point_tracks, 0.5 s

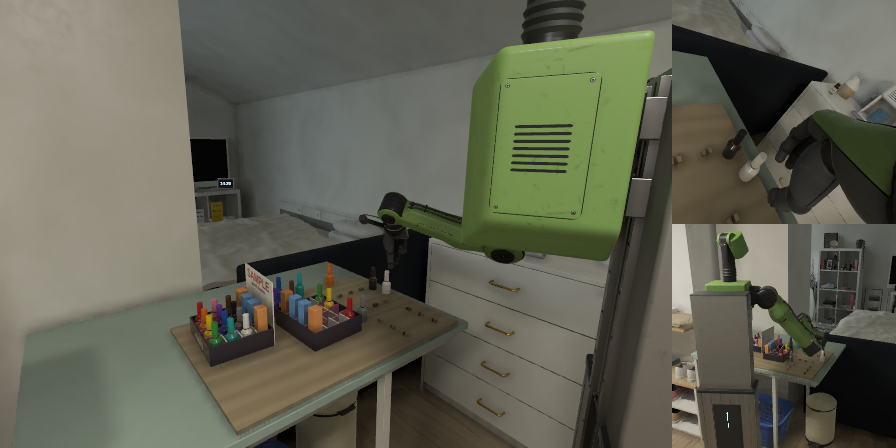R 172 117 1108, 2 96 27, 32 -27 91, 32, tips 15 23 124, 24 70 126, 6 70 126, -10 41 66. Base. Camera 1310, 0 -98 -22
0: (392.2, 223.7, 1.075)
1: (389.7, 264.5, 1.084)
2: (392.7, 258.4, 1.131)
3: (0.015, 0.023, 0.124)
4: (0.024, 0.070, 0.126)
5: (0.006, 0.070, 0.126)
6: (-0.010, 0.041, 0.066)
base: (0.000, 0.000, 0.000)

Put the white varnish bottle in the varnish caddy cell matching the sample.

0: (392.7, 223.2, 1.082)
1: (388.2, 263.4, 1.094)
2: (392.2, 257.4, 1.140)
3: (0.015, 0.024, 0.125)
base: (0.000, 0.000, 0.001)
